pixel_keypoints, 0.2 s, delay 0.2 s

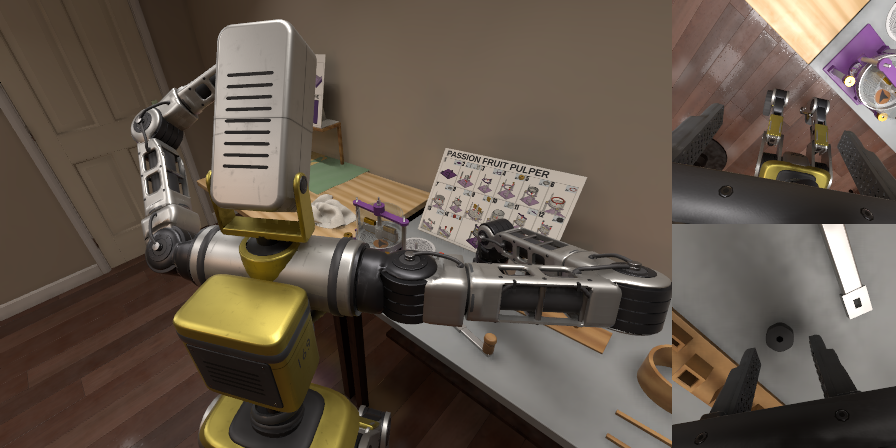R 376 197 853, 10 84 54, -96 22 -16, 48. L -148 -198 834, 10 84 54, 95 9 -31, 110. Base. Camera 704, -10 -84 -54

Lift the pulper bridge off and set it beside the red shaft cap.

R632510480634559495618578467 L430305500 B500500500
